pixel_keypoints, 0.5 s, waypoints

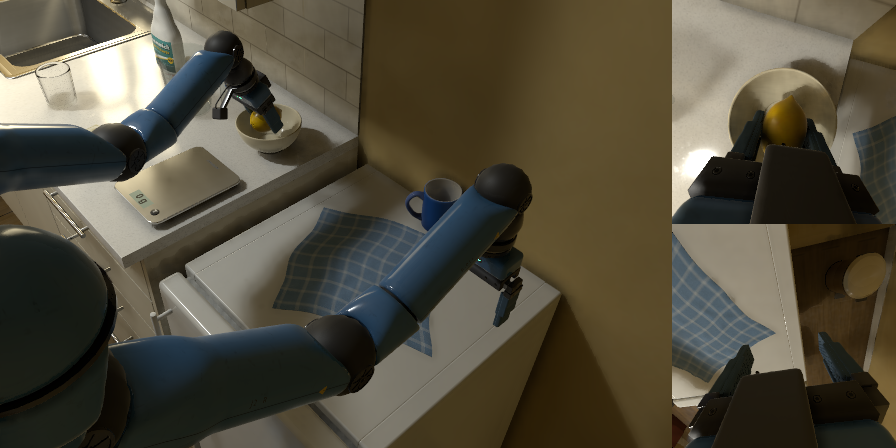R 224 118 1008, -2 73 68, 67 51 -54, 94. L -155 -234 1410, 28 47 84, 71 49 -51, 55. Camera 922, 2 -73 -68

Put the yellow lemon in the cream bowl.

R651529500 L414314523447376518422351524
